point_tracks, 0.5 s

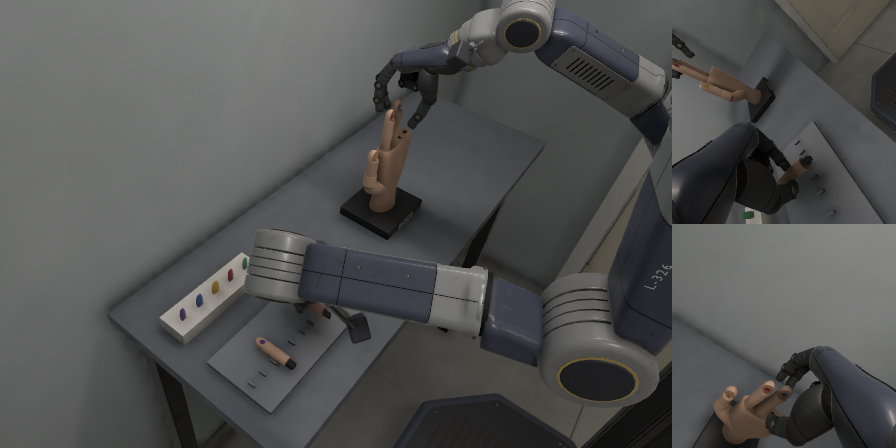R 102 -182 810, -21 67 71, -77 -57 31, 42, tips 15 19 125, 24 77 126, 6 76 125, -10 40 61, -21 37 56. L -39 111 741, -29 57 77, -59 53 -61, 6, tips 16 -31 124, 16 -59 126, 6 -44 71, -10 -41 63, -22 -40 57. Base. Camera 650, 9 -71 -69
0: (422.9, 41.6, 0.724)
1: (413.9, 120.3, 0.800)
2: (382.8, 101.1, 0.820)
3: (0.015, 0.019, 0.125)
4: (0.024, 0.077, 0.126)
5: (0.006, 0.076, 0.125)
6: (-0.010, 0.040, 0.061)
7: (-0.021, 0.037, 0.056)
10: (331.5, 255.5, 0.649)
11: (302.9, 303.1, 0.733)
12: (313.6, 292.4, 0.749)
13: (0.016, -0.031, 0.124)
14: (0.016, -0.059, 0.126)
15: (0.006, -0.044, 0.071)
16: (-0.010, -0.041, 0.063)
17: (-0.022, -0.040, 0.057)
base: (0.000, 0.000, 0.000)

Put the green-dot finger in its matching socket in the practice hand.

0: (423.0, 44.0, 0.725)
1: (418.6, 125.2, 0.798)
2: (378.3, 100.3, 0.823)
3: (0.015, 0.008, 0.125)
4: (0.024, 0.085, 0.126)
5: (0.006, 0.086, 0.125)
6: (-0.010, 0.040, 0.066)
7: (-0.021, 0.039, 0.060)
10: (338.1, 251.2, 0.642)
11: (305.2, 297.0, 0.727)
12: (313.7, 288.9, 0.739)
13: (0.017, -0.037, 0.123)
14: (0.017, -0.054, 0.125)
15: (0.006, -0.044, 0.069)
16: (-0.010, -0.041, 0.062)
17: (-0.021, -0.040, 0.056)
